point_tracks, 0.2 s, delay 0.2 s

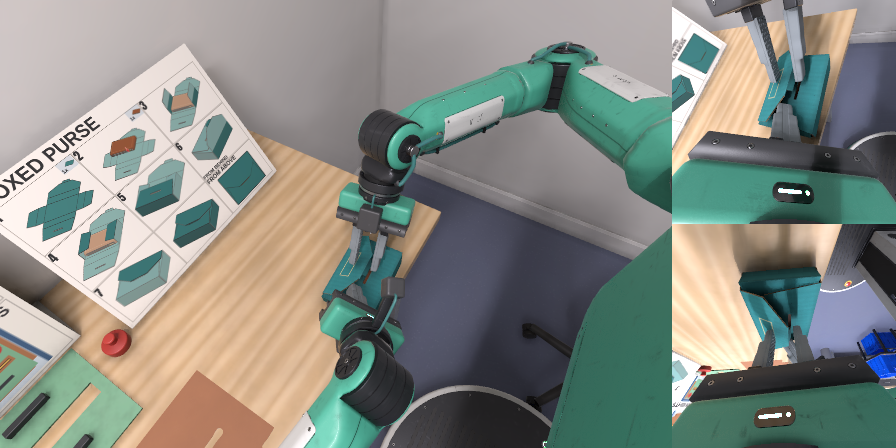R 49 59 656, -14 86 49, 93 28 -23, 27. L 30 113 639, -6 -32 95, 85 47 21, 0. Base. Camera 645, -6 -56 -82
0: (377.6, 194.2, 0.597)
1: (350.8, 254.0, 0.661)
2: (377.5, 262.5, 0.650)
10: (362.4, 335.3, 0.526)
11: (358.6, 294.7, 0.641)
12: (348.3, 289.4, 0.637)
base: (0.000, 0.000, 0.000)

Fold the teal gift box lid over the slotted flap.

0: (377.3, 194.6, 0.598)
1: (351.0, 254.2, 0.663)
2: (377.5, 262.6, 0.652)
10: (361.6, 337.8, 0.526)
11: (358.1, 297.0, 0.642)
12: (347.1, 291.3, 0.637)
